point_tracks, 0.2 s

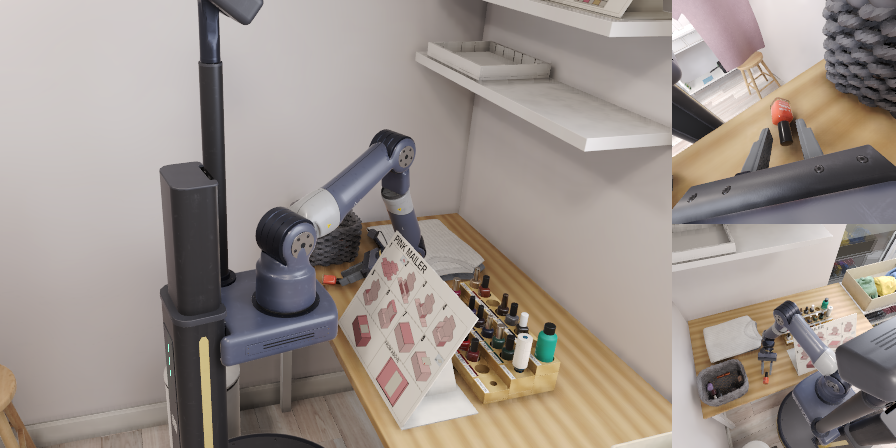R 26 158 1979, -86 41 30, 11 -43 90, 36. Base. Camera 1034, 4 -90 -44
0: (379.8, 260.8, 1.943)
1: (343.0, 281.5, 1.954)
2: (344.8, 272.0, 2.005)
base: (0.000, 0.000, 0.000)

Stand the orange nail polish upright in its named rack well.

0: (378.2, 261.8, 1.945)
1: (341.5, 282.5, 1.957)
2: (343.3, 273.4, 2.005)
